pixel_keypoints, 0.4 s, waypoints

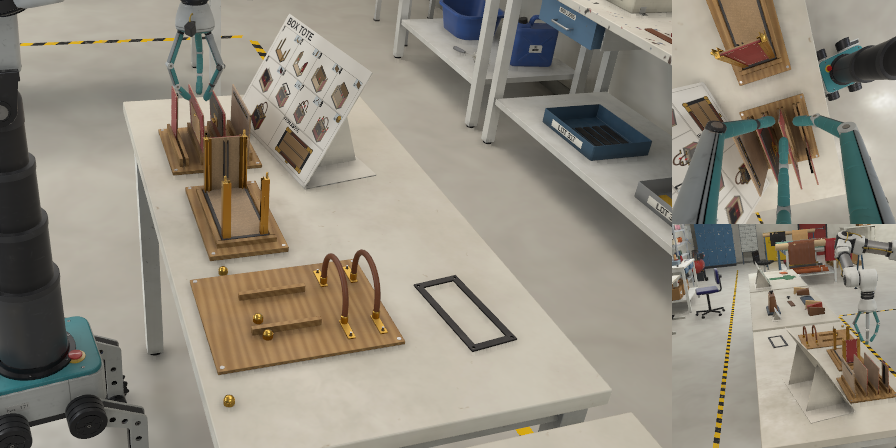R -306 -289 1798, -6 86 51, -88 -29 38, 32, tips 0 -23 200, 19 11 199, -20 11 200. Base. Camera 909, 8 -85 -53

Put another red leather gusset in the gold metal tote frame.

R342204538356282544331279531t500500500i501500500m500500500
